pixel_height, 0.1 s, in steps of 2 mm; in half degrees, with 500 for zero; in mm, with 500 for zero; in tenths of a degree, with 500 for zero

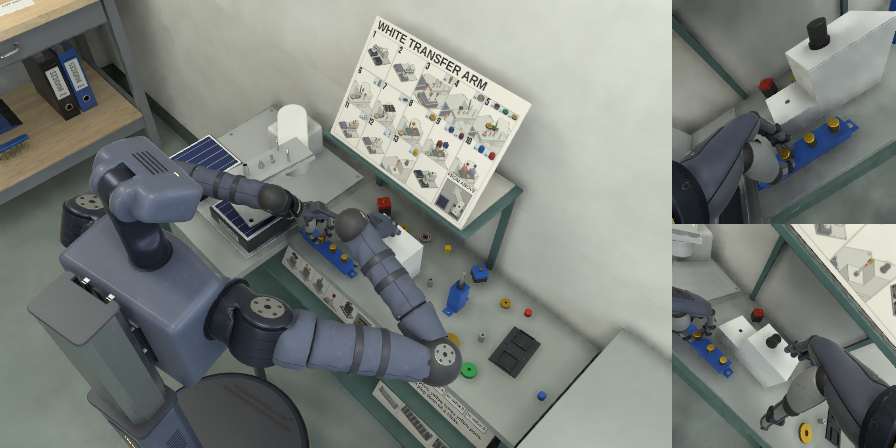R 62 1151 854, 0 100 0, 56 0 83, 96, tips 15 -12 123, 21 106 124, 4 106 125, -13 107 122, -28 104 102. L -61 1313 1002, 12 98 -16, -80 0 -60, 11, tips 15 -32 124, 24 -58 125, 6 -60 125, -10 -41 66, -21 -39 59. Base. Camera 2101, -1 78 62, 100 2 0

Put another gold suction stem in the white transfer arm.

L321234400500500500489t501489497i500503499m500505498r500500497l501500497
